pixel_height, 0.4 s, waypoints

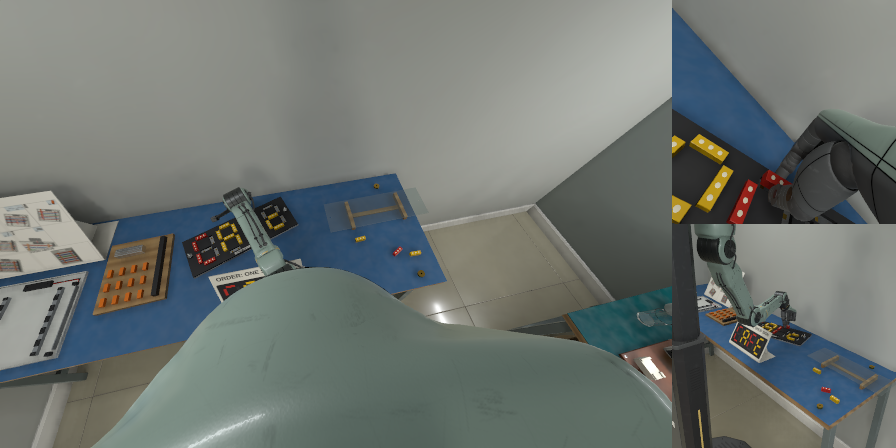R -403 820 548, -1 100 2, -48 -2 88, 2, tips 20 40 149, 21 69 151, 8 53 80, -13 50 72. Base. Camera 863, 0 86 51, 100 0 0

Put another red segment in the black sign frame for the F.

R243212041500501500498t501508499i501493498m500500500r500500500 B500500500
